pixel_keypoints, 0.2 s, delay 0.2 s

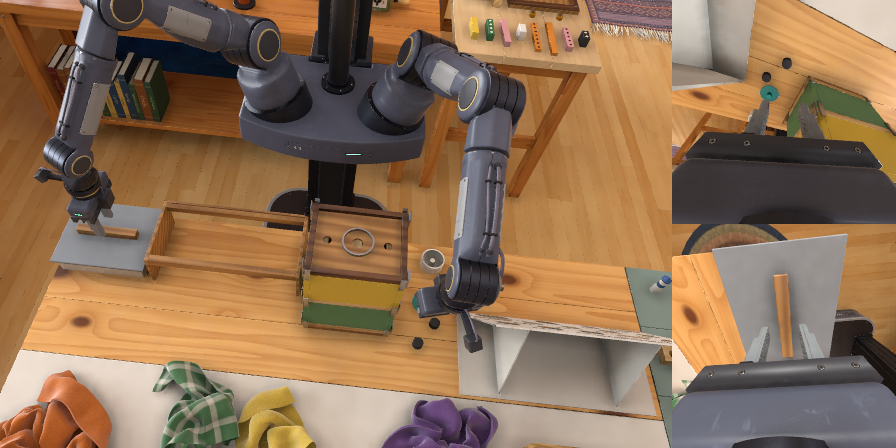R -531 -4 1212, -6 57 82, 9 -81 57, 42. L 195 170 1048, -10 35 93, -98 11 -14, 42. Camera 1122, 6 -57 -82

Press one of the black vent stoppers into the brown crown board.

R251447500 L602644582573662574601656573
